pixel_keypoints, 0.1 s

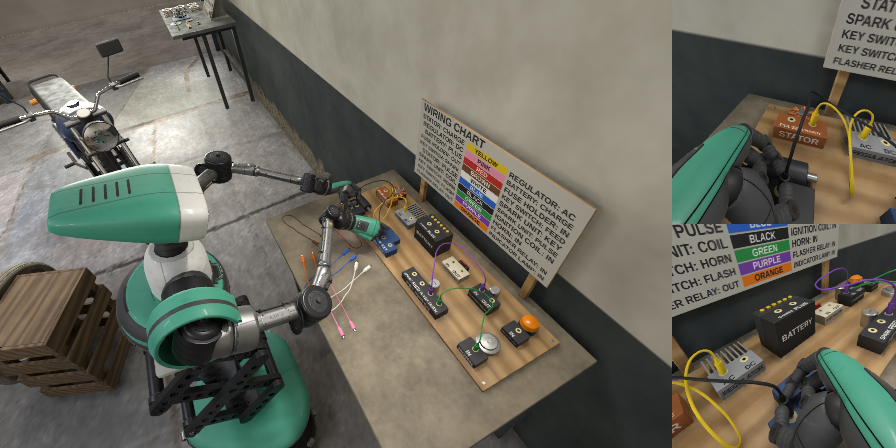R 160 5 1268, 46 6 88, 83 33 -46, 1, tips 18 35 106, 19 57 108, 6 45 63, -10 42 56, -22 42 51. L 88 -83 1367, 65 72 23, -55 66 -51, 2, tips 18 -34 107, 19 -56 108, 6 -45 62, -10 -43 56, -22 -42 51. Base. Camera 984, -8 -69 -72

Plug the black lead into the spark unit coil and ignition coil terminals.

R530498501541500499543502503t501518489i504483488m500500500r500500500l501500500 L500435502520470504521468500t501481489i504518486m500501501r500500500l500500500 B500500500
